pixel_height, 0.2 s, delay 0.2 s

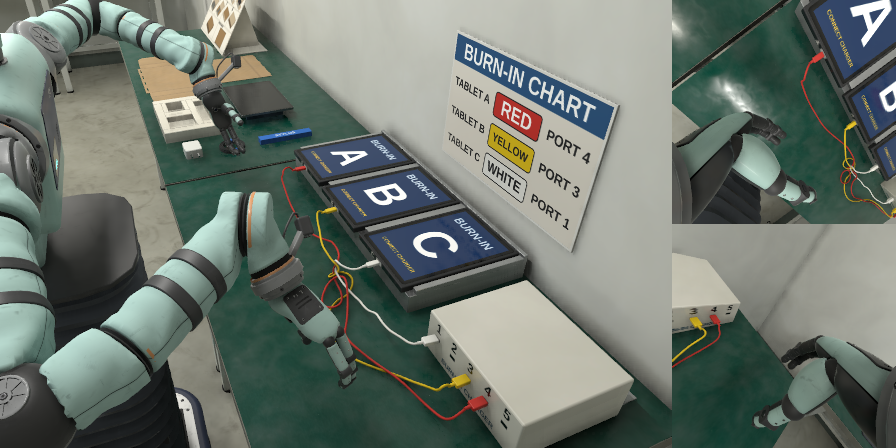R -10 539 472, 12 99 10, 65 0 -76, 70, tips 12 -2 104, 18 80 105, 3 81 105. L -210 531 1090, 58 28 -77, 11 -96 -26, 70, tips 13 2 105, 18 -81 105, 3 -80 105. Base. Camera 720, 0 58 82, 100 0 0

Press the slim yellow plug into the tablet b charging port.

done
